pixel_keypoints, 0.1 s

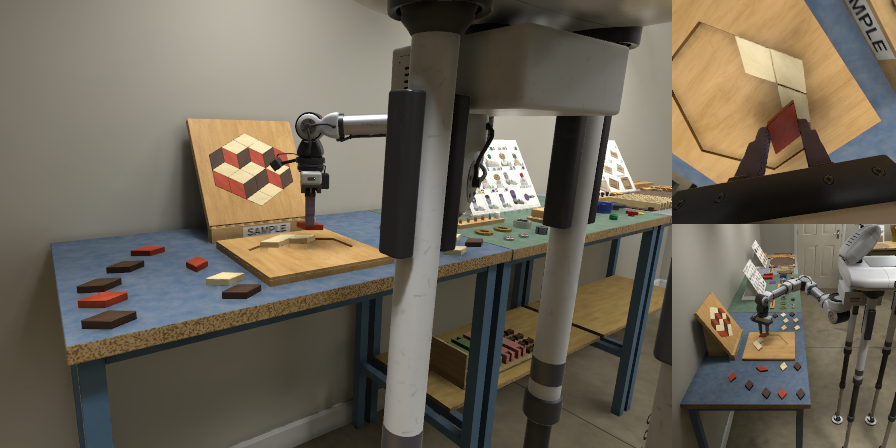R -65 -12 1088, -3 97 22, -10 -22 97, 37. Base. Camera 300, 2 -98 -21

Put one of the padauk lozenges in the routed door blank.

R468429487466505491467499483
